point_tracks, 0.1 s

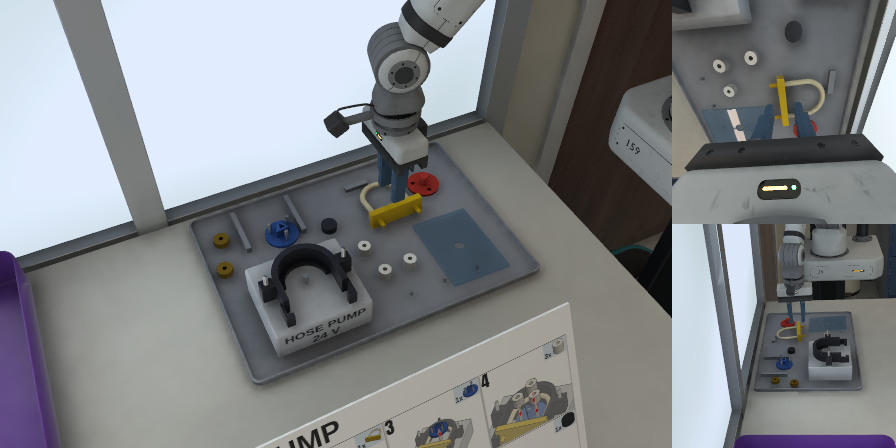R 84 -57 1008, 2 68 73, -43 -65 62, 28. Camera 794, -1 -66 -75
0: (393.9, 122.0, 0.920)
1: (398.4, 195.1, 0.993)
2: (383.0, 175.3, 1.023)

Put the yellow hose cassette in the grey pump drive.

0: (398.6, 126.8, 0.930)
1: (403.9, 199.7, 1.001)
2: (388.0, 180.7, 1.031)
